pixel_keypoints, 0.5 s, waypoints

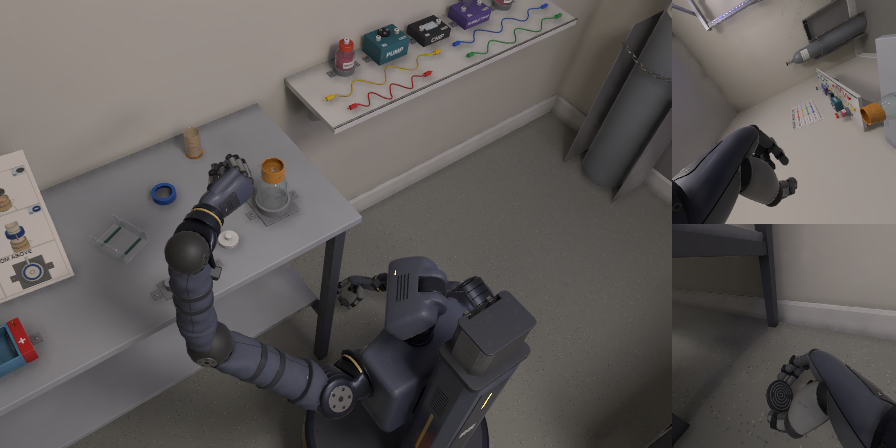R 31 272 2324, -54 77 35, -65 -64 41, 42, tips 15 18 125, 24 74 125, 6 75 125, -10 41 59, -21 41 53. L -210 -110 1236, -32 -67 67, -93 36 -8, 9, tips 15 -29 125, 15 -64 125, 7 -43 74, -10 -40 66, -21 -39 60. Base. Camera 2063, 8 -62 -78

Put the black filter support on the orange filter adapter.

R524557480521605485509598477t500506499i500498500m500496499r500500500l501500500 L403473500381417500397407500t500500500i500500500m500500500r500500500l500500500 B500500500
